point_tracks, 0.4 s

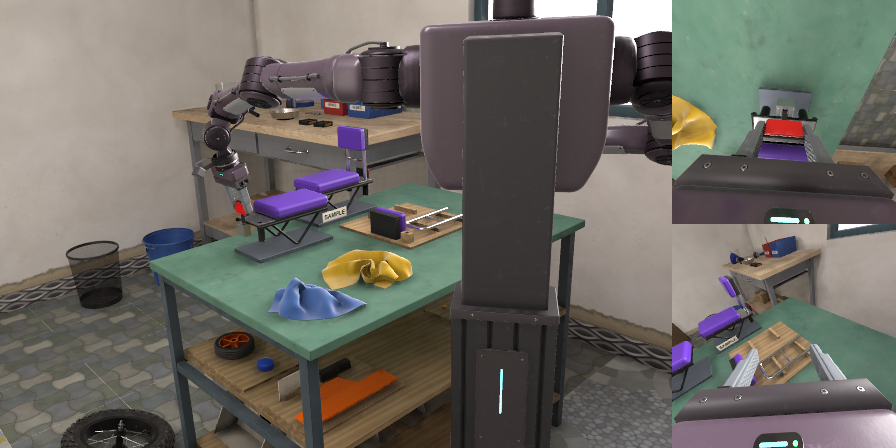R 351 -177 1682, -17 11 98, 98 5 17, 74. L -254 -48 1696, 24 86 45, -64 -21 74, 53. Base. Camera 630, -5 -95 -32
0: (484.1, 146.5, 1.564)
1: (449.3, 155.7, 1.674)
2: (482.6, 157.9, 1.689)
10: (226.6, 165.1, 1.642)
11: (233.7, 202.7, 1.723)
12: (248.1, 207.7, 1.669)
base: (0.000, 0.000, 0.000)

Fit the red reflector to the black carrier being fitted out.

0: (484.1, 146.6, 1.565)
1: (449.3, 155.8, 1.674)
2: (482.5, 158.0, 1.690)
10: (227.1, 168.6, 1.645)
11: (235.4, 206.3, 1.722)
12: (247.4, 210.6, 1.677)
